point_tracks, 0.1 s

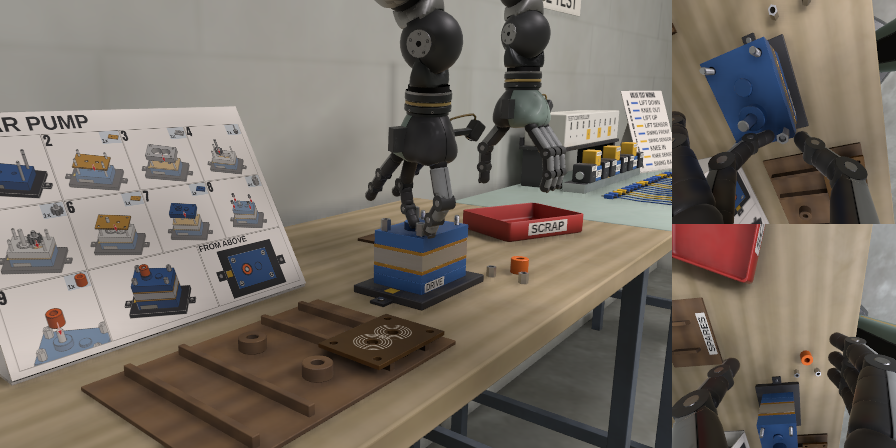R 308 -79 1031, 0 98 21, 74 14 -65, 103, tips 0 -61 145, 23 59 147, 0 59 147, -23 59 147. L 117 -5 826, 0 94 35, 44 31 -84, 22, tips 0 21 145, 23 -103 129, 0 -19 147, -23 -102 129. Base. Camera 287, -1 -98 -21
0: (520.2, 104.8, 1.006)
1: (483.4, 173.4, 1.071)
2: (551.1, 179.8, 0.991)
3: (0.000, -0.061, 0.145)
4: (0.023, 0.059, 0.147)
5: (0.000, 0.059, 0.147)
6: (-0.023, 0.059, 0.147)
10: (425.3, 132.1, 0.785)
11: (429.2, 223.9, 0.809)
12: (412.2, 214.5, 0.844)
13: (0.000, 0.021, 0.145)
14: (0.023, -0.103, 0.129)
15: (0.000, -0.019, 0.147)
16: (-0.023, -0.102, 0.129)
base: (0.000, 0.000, 0.000)

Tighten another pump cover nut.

0: (520.2, 104.8, 1.006)
1: (483.2, 173.4, 1.072)
2: (551.3, 179.8, 0.991)
3: (0.000, -0.062, 0.145)
10: (425.7, 132.6, 0.786)
11: (430.4, 224.0, 0.811)
12: (411.5, 215.1, 0.844)
16: (-0.023, -0.103, 0.130)
